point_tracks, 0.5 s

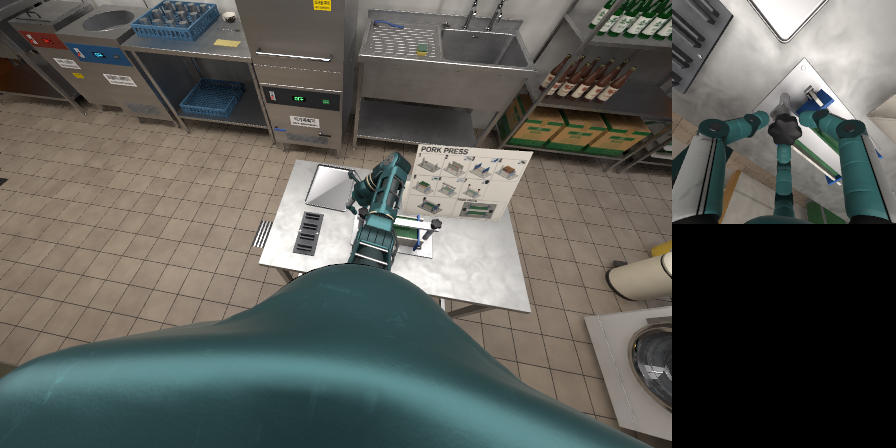R 102 -49 849, -1 48 88, 100 -7 5, 42, tips 0 -29 153, 25 15 153, -25 15 153. Base. Camera 865, 0 -48 -88
0: (366.1, 190.8, 0.743)
1: (353.9, 210.7, 0.847)
2: (370.1, 209.6, 0.850)
3: (0.000, -0.029, 0.153)
4: (0.025, 0.015, 0.153)
5: (-0.025, 0.015, 0.153)
base: (0.000, 0.000, 0.000)

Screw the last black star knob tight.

0: (366.2, 190.8, 0.743)
1: (356.8, 210.5, 0.847)
2: (367.5, 209.8, 0.849)
3: (0.000, -0.019, 0.150)
4: (0.014, 0.008, 0.149)
5: (-0.014, 0.009, 0.149)
